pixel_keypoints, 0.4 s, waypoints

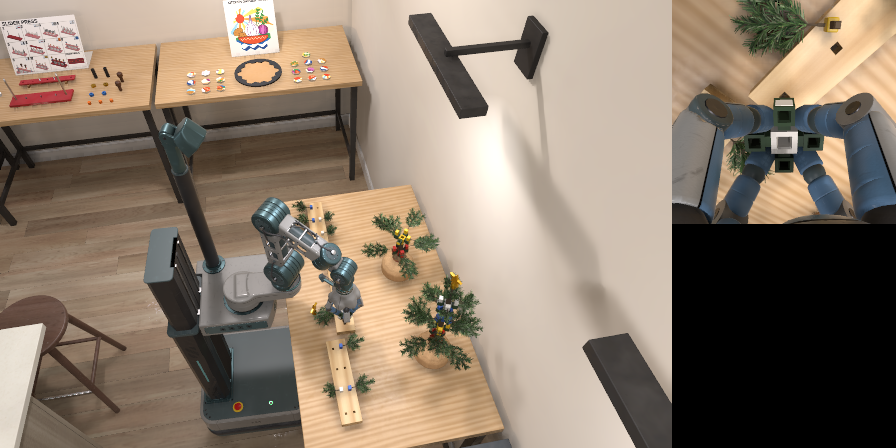R 31 314 1741, 2 63 78, 99 -12 7, 25, tips 0 -22 157, 23 0 156, 0 22 157, -22 0 158. Base. Camera 1665, -1 -63 -77

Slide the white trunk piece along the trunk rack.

R508604502503629503512628502t500507497i491500496m501486493r513500494 B500500500
